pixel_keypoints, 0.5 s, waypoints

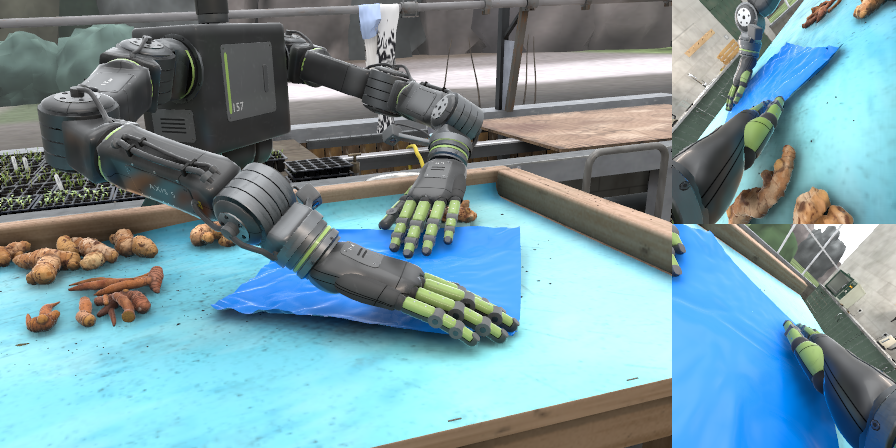R 76 135 613, 29 93 24, 92 -21 -32, 31, tips 55 104 74, 27 144 96, 6 155 100, -18 145 97, -40 123 85. L 129 41 866, -1 99 16, 43 -14 89, 30, tips 55 -104 74, 27 -144 97, 4 -154 101, -18 -145 98, -40 -123 85. Camera 1181, -5 -95 -31

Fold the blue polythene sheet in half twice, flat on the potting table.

R545543483554707484598698486t499500500i499500500m498497504r500500500l500500500 L589422497590539494583546510t500500501i500500500m501516514r500501500l500501501
